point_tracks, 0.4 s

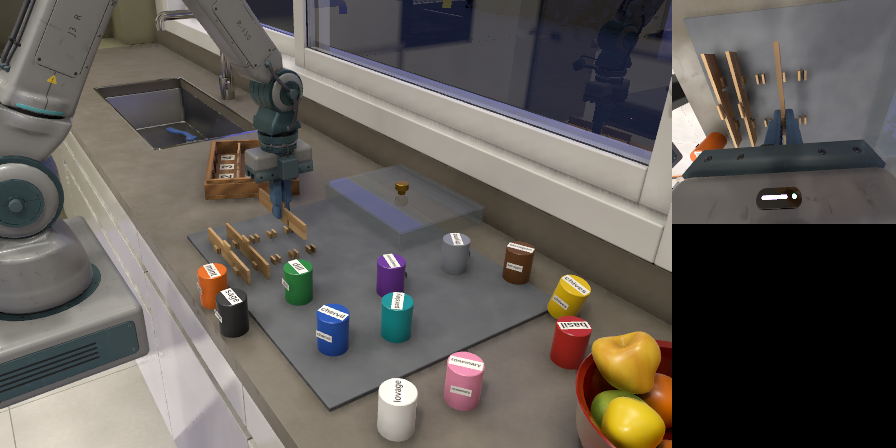R -100 -25 1084, 0 89 46, 85 -24 47, 5. Base. Camera 563, 0 -89 -46
0: (277.6, 146.9, 1.029)
1: (274.3, 210.7, 1.078)
2: (286.3, 207.6, 1.090)
base: (0.000, 0.000, 0.000)

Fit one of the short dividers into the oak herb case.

0: (275.5, 130.0, 1.030)
1: (273.5, 194.2, 1.081)
2: (283.0, 191.7, 1.091)
